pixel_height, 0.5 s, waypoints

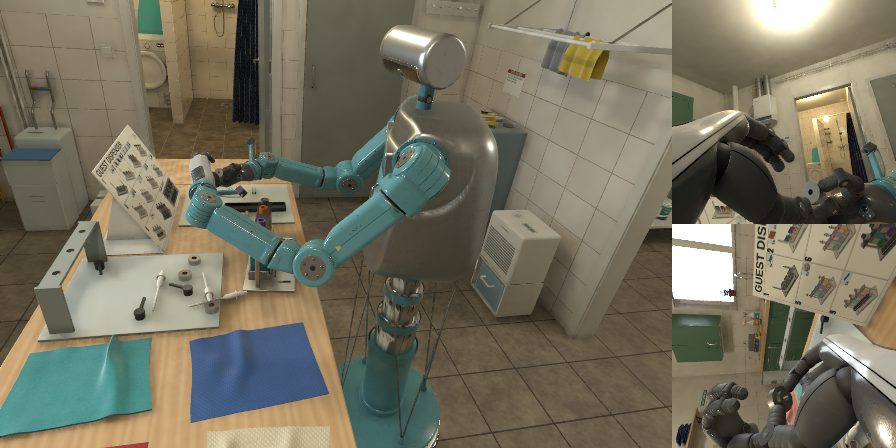R -293 486 1093, -7 -44 -89, -83 53 -20, 10, tips 18 29 107, 18 63 108, 6 45 63. L -295 461 1052, 7 44 90, 56 73 -40, 40, tips 15 -19 124, 24 -75 125, 7 -74 125. Base. Camera 740, 4 49 87, 100 -8 0

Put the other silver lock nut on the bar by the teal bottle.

R218173254500500500490t500504498i501495498m500500500 L216171263496502499497t500499500i500502500m500501501 B500500500
